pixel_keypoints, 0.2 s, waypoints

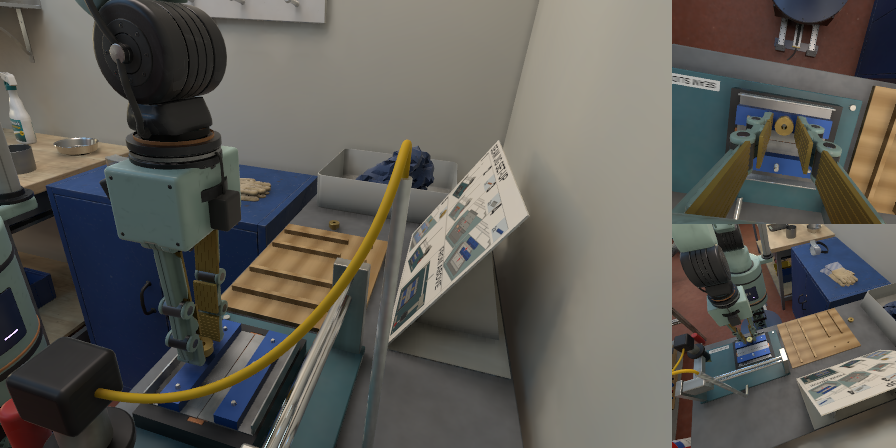R -177 145 508, -5 90 44, 25 -41 88, 34. Camera 439, 5 -90 -44

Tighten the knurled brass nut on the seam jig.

R356546501361686500369643502
